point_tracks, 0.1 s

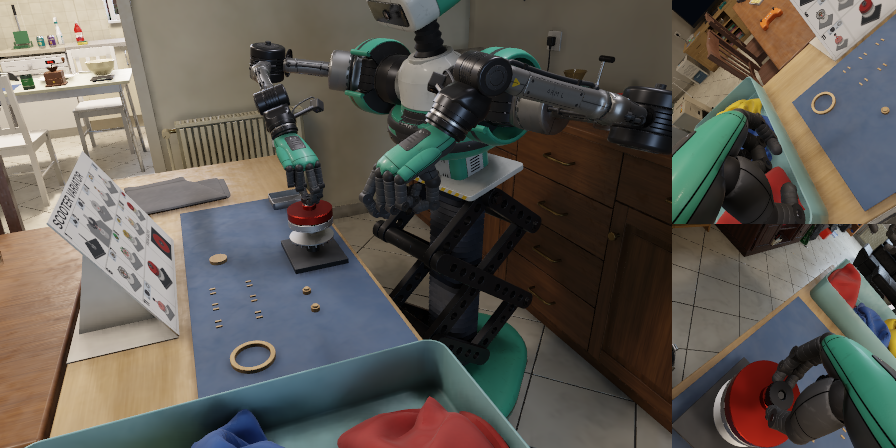R -60 -61 1116, 6 90 43, 53 34 -78, 24, tips 16 28 124, 24 66 125, 6 67 125, -10 40 61, -21 40 56. L 95 -8 737, 6 90 43, 97 -15 17, 20, tips 17 -22 106, 17 -71 108, 6 -44 74, -10 -40 66, -21 -39 59. Base. Camera 572, -6 -90 -43
0: (302.8, 141.5, 1.064)
1: (302.7, 192.0, 1.133)
2: (312.5, 198.0, 1.099)
3: (0.016, 0.028, 0.124)
4: (0.024, 0.066, 0.125)
5: (0.006, 0.067, 0.125)
6: (-0.010, 0.040, 0.061)
7: (-0.021, 0.040, 0.056)
10: (400.3, 135.9, 0.686)
11: (414.3, 215.3, 0.740)
12: (387.9, 219.5, 0.733)
13: (0.017, -0.022, 0.106)
14: (0.017, -0.071, 0.108)
15: (0.006, -0.044, 0.074)
16: (-0.010, -0.040, 0.066)
17: (-0.021, -0.039, 0.059)
base: (0.000, 0.000, 0.000)

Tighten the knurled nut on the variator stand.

0: (302.5, 141.4, 1.063)
1: (306.3, 192.5, 1.127)
2: (308.5, 197.4, 1.101)
3: (0.015, 0.035, 0.123)
4: (0.023, 0.061, 0.124)
5: (0.006, 0.063, 0.124)
6: (-0.010, 0.040, 0.058)
7: (-0.021, 0.040, 0.054)
10: (400.0, 136.1, 0.685)
11: (414.1, 215.6, 0.739)
12: (387.6, 219.8, 0.732)
15: (0.006, -0.043, 0.073)
